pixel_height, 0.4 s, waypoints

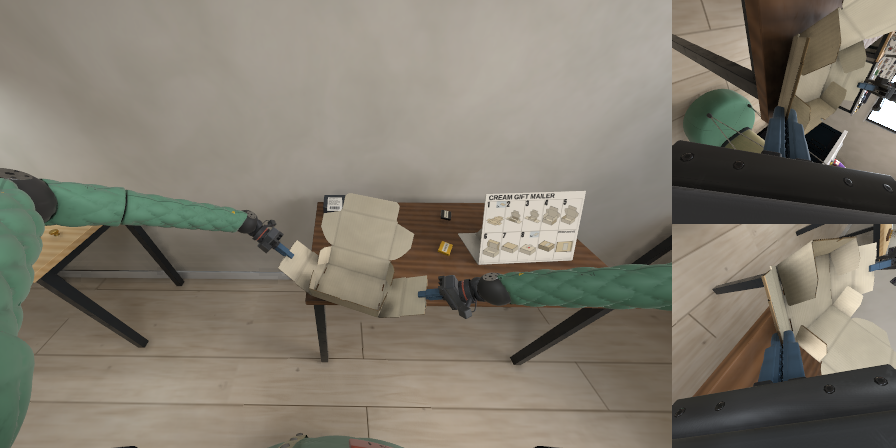R 289 678 400, -74 62 27, -58 -79 21, 2. L -181 676 571, 74 62 -26, 59 -78 -21, 2. Base. Head 0 41. Camera 775, 0 67 75, 100 0 0

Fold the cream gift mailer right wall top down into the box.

R418286111496493486498 L291255112504494513498 B500500500
